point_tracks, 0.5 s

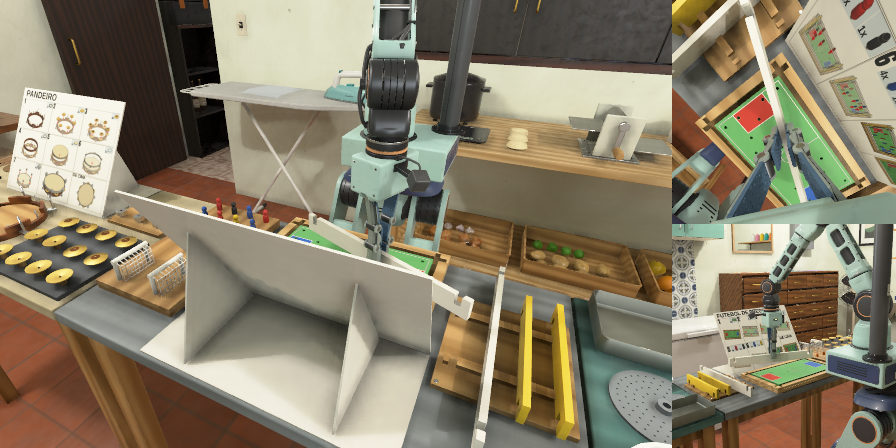R 75 47 658, -1 86 51, -72 35 -60, 9. Base. Camera 1296, 1 -86 -50
0: (382.2, 187.9, 0.597)
1: (382.5, 246.0, 0.667)
2: (371.7, 252.4, 0.649)
base: (0.000, 0.000, 0.000)

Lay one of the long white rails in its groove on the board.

0: (347.2, 190.0, 0.605)
1: (348.2, 247.6, 0.673)
2: (342.8, 253.1, 0.658)
